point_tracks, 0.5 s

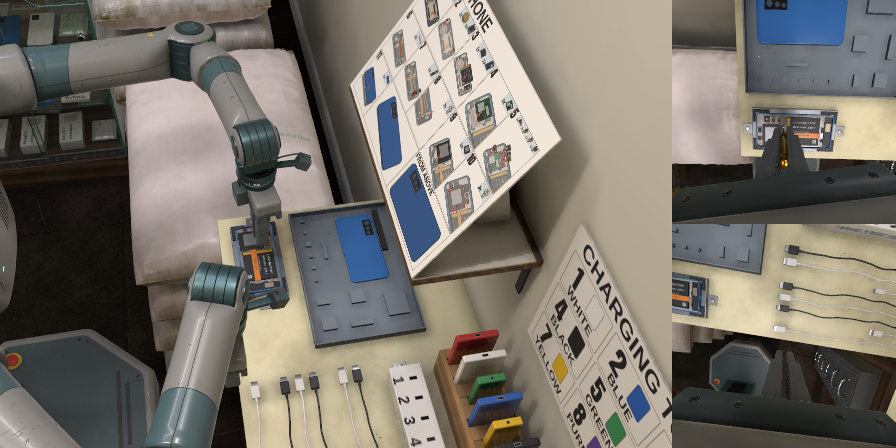R -171 249 1203, -5 61 79, 22 78 -59, 7. L -149 22 1449, -5 62 78, 37 74 -56, 10. Base. Camera 1219, 5 -62 -79
0: (225.4, 338.9, 1.108)
1: (229.6, 367.4, 1.211)
2: (231.8, 382.1, 1.195)
10: (257.6, 194.4, 1.355)
11: (262.0, 239.7, 1.440)
12: (257.2, 228.2, 1.457)
base: (0.000, 0.000, 0.000)

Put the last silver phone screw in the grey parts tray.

0: (225.5, 338.7, 1.109)
1: (229.6, 366.8, 1.211)
2: (232.0, 382.4, 1.195)
10: (257.1, 194.8, 1.355)
11: (261.8, 237.4, 1.445)
12: (257.0, 230.3, 1.455)
